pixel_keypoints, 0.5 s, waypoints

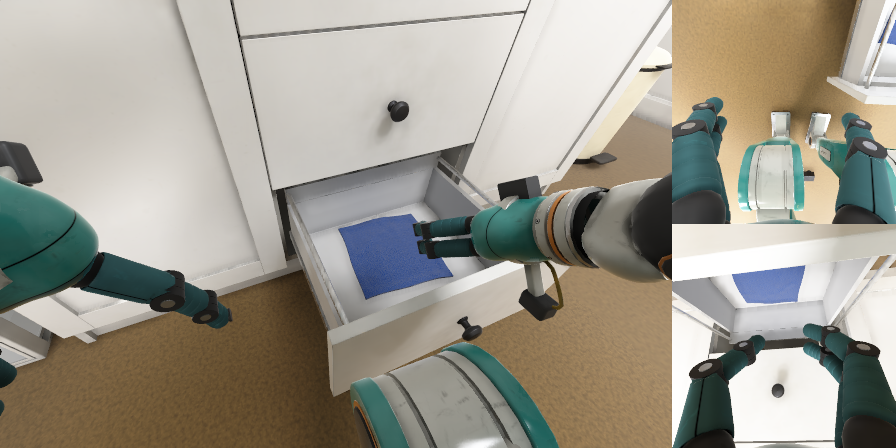R 148 8 370, -24 3 97, -95 22 -24, 42, tips 0 -30 145, 12 29 146, -12 30 146. L -166 92 205, 0 70 72, 93 -26 26, 126, tips 0 75 145, 12 -74 147, -12 -74 147. Camera 626, 0 -70 -72

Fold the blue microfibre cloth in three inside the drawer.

R578389776569450681530460692t500500500i500501500m500500500 L126528503
